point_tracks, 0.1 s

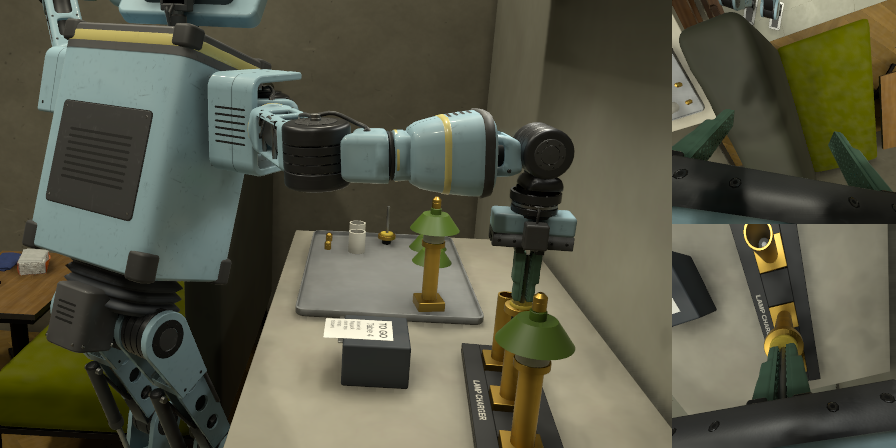R 272 100 989, -4 96 28, 99 7 -9, 7. L -382 -352 1766, -4 96 28, -84 -18 51, 110. Base. Camera 1382, 4 -96 -28
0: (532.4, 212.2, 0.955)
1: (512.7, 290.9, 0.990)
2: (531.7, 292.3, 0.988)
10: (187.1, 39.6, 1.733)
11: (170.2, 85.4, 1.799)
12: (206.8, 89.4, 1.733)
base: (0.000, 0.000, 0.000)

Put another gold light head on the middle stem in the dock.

0: (532.2, 212.9, 0.955)
1: (515.4, 291.9, 0.990)
2: (529.7, 293.0, 0.988)
10: (187.1, 39.7, 1.733)
11: (170.2, 85.5, 1.799)
12: (206.9, 89.5, 1.733)
